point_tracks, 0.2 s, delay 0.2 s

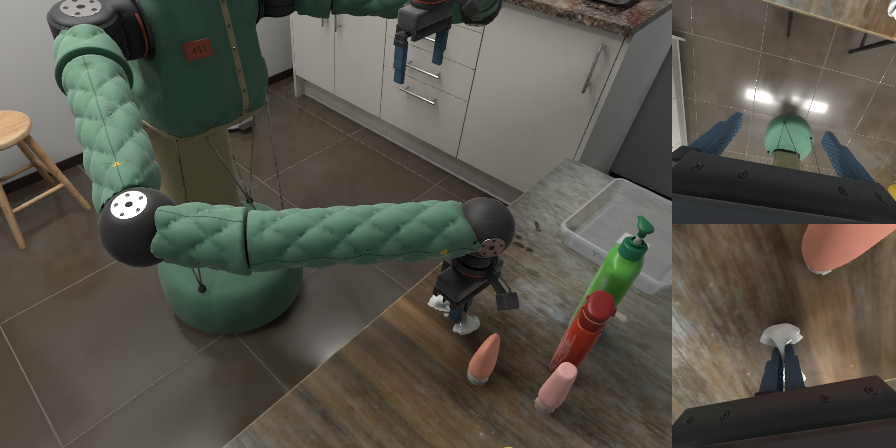R 215 156 832, 0 72 69, -79 42 -44, 5. L 167 -315 948, 0 72 69, -72 48 -50, 110. Camera 1461, 0 -72 -69
0: (470.4, 266.4, 0.750)
1: (461.9, 308.0, 0.838)
2: (452.3, 315.1, 0.827)
10: (426.1, 3.8, 0.865)
11: (396.7, 76.6, 0.916)
12: (438.0, 56.4, 0.981)

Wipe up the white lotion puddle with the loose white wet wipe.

0: (464.1, 272.8, 0.742)
1: (455.7, 314.2, 0.830)
2: (446.6, 321.0, 0.820)
10: (426.0, 4.0, 0.866)
11: (396.7, 76.8, 0.916)
12: (438.0, 56.5, 0.981)
